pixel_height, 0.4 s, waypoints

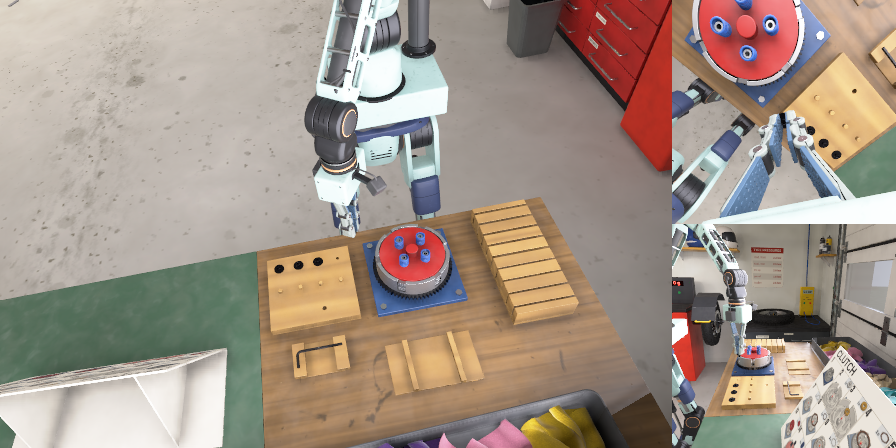R -70 765 609, 0 100 0, -40 0 -92, 8. Base. Camera 903, -10 77 62, 99 13 0

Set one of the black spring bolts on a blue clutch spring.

R389219152500505500497 B500500500
